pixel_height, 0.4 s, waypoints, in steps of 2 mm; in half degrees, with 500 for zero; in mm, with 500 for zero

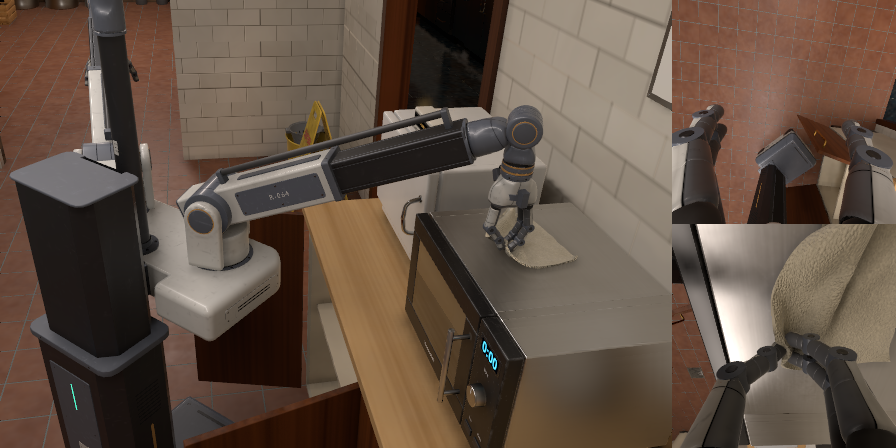R 361 669 1094, 2 100 -1, 97 -1 24, 0, tips 0 -5 146, 12 9 146, -12 9 146. L -692 672 2020, -6 98 19, 96 0 28, 126, tips 0 74 145, 12 -73 147, -12 -73 146. Camera 1896, 2 50 86, 100 -4 0

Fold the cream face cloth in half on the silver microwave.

R520223634500528489500t500532477i500475487m500475487 L110078612
